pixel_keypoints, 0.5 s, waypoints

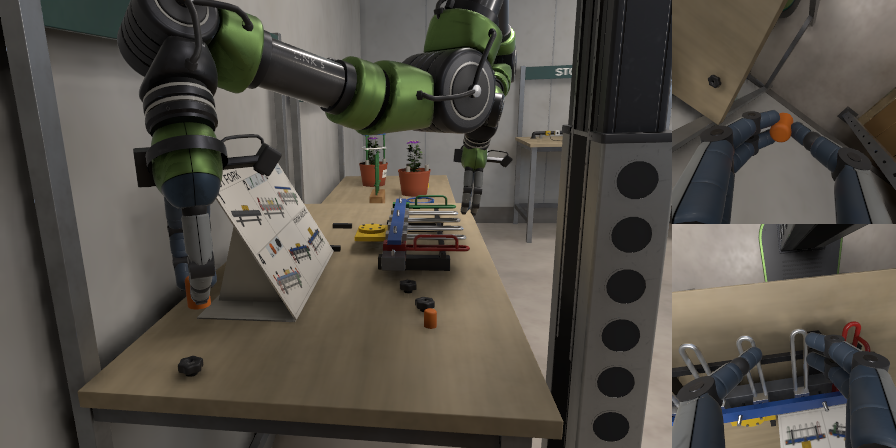R 313 -42 1206, -8 98 17, -16 15 -98, 45, tips 0 -32 146, 12 30 147, -12 31 146. L -133 55 488, -3 92 40, 36 38 -85, 11, tips 0 14 144, 12 -13 146, -12 -14 146. Base. Camera 396, -4 -97 -24

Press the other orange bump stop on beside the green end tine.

R637396503629470505632475499t500500500i500500500m500499500 L355399507366585515364571496t500485494i500511496m500513495 B503506500
